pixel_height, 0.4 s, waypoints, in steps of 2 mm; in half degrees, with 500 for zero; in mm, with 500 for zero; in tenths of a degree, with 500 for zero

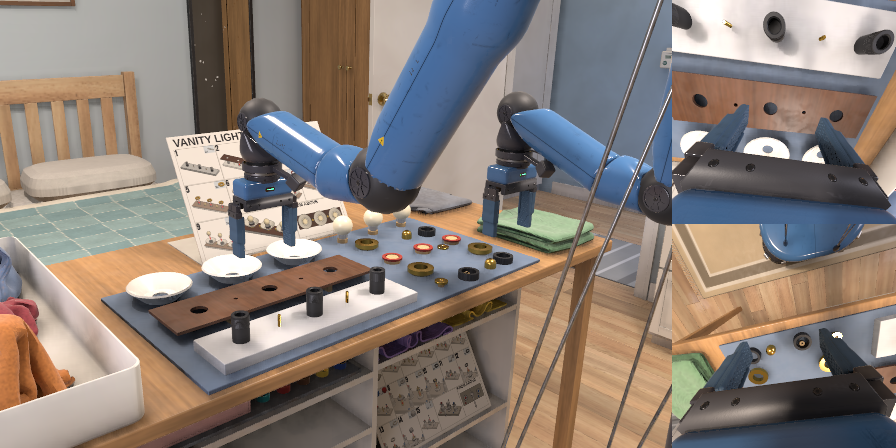R 341 386 1199, 0 100 0, -81 0 -59, 94. L -128 386 1082, 0 100 0, -81 0 -59, 94. Base. Camera 1319, 0 31 95, 100 0 0

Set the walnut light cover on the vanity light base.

R506224466 L264243466 B506502511
